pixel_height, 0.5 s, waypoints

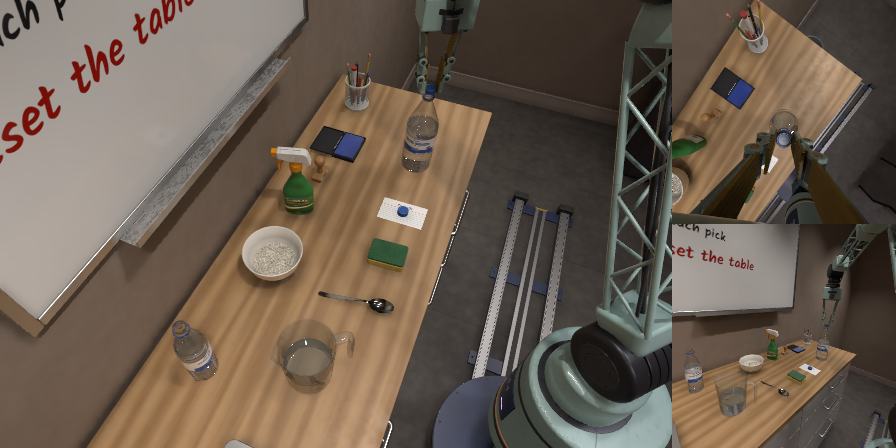R 245 726 999, 0 100 0, 100 0 9, 30. Camera 1016, 0 80 60, 100 0 0

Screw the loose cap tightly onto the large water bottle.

R429085280500500500471
